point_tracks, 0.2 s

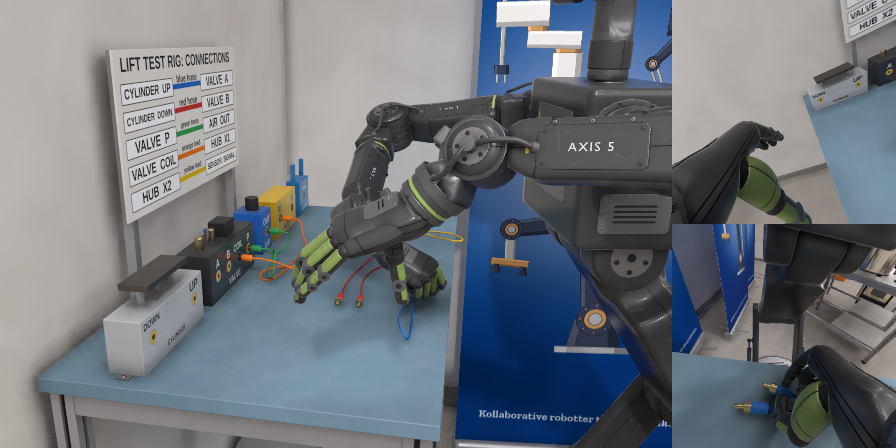R 169 137 1208, 20 76 62, 88 13 -45, 1, tips 19 34 106, 19 57 108, 6 44 65, -10 40 58, -21 40 53. L 20 77 729, -13 87 48, 99 13 3, 96, tips 15 12 123, 21 -106 124, 4 -106 125, -13 -107 122, -28 -104 102. Base. Camera 487, 0 -96 -29
0: (414.0, 247.9, 1.134)
1: (416.3, 292.0, 1.213)
2: (426.7, 294.0, 1.203)
3: (0.019, 0.034, 0.106)
4: (0.019, 0.057, 0.108)
5: (0.006, 0.044, 0.065)
6: (-0.010, 0.040, 0.058)
7: (-0.021, 0.040, 0.053)
10: (367.8, 197.7, 0.672)
11: (400.4, 294.4, 0.731)
12: (303.1, 281.8, 0.727)
13: (0.015, 0.012, 0.123)
14: (0.021, -0.106, 0.124)
15: (0.004, -0.106, 0.125)
16: (-0.013, -0.107, 0.122)
17: (-0.028, -0.104, 0.102)
base: (0.000, 0.000, 0.000)

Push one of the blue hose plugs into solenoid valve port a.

0: (414.5, 240.8, 1.129)
1: (417.1, 285.6, 1.207)
2: (427.1, 287.5, 1.198)
3: (0.018, 0.035, 0.105)
4: (0.020, 0.051, 0.106)
5: (0.007, 0.045, 0.065)
6: (-0.010, 0.042, 0.057)
10: (367.7, 198.1, 0.671)
11: (400.3, 294.8, 0.730)
12: (303.0, 282.1, 0.727)
base: (0.000, 0.000, 0.001)
